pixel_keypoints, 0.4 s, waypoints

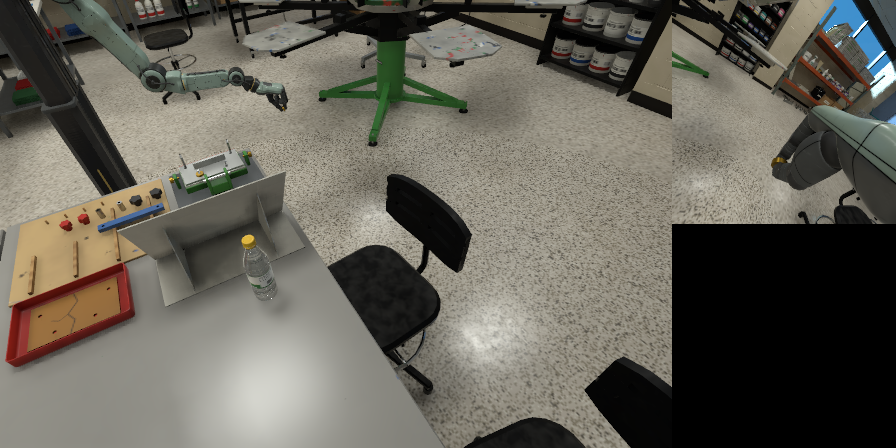R -259 -577 1813, 34 63 70, 93 -35 -13, 0, tips 20 43 149, 22 64 151, 8 54 75, -13 52 68. Base. Camera 1747, -7 -70 -71

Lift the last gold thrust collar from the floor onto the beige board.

R429249416442287420446283419t502513496i502488496 B500500500
